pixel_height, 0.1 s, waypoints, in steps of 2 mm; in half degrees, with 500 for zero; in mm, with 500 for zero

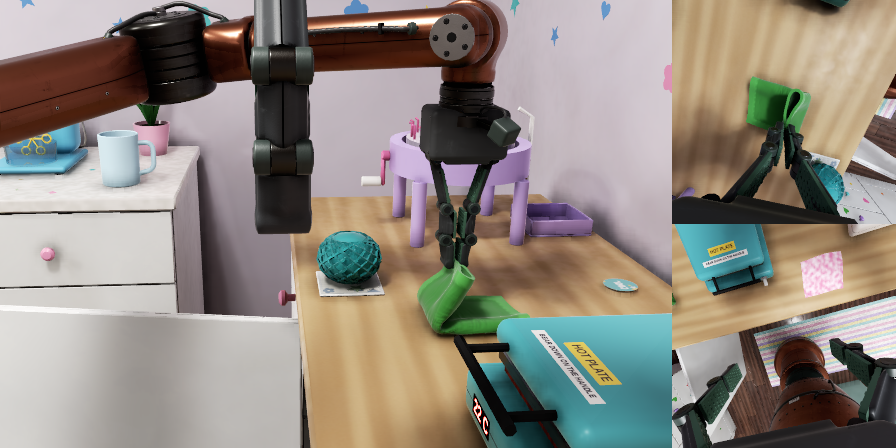R -31 104 388, 0 100 0, 9 0 -100, 138. L 153 298 829, -1 100 0, -99 -1 -12, 4. Camera 1145, 0 30 95, 100 -1 0

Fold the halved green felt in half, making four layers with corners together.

R280189521500500500500 L438251423499500499496
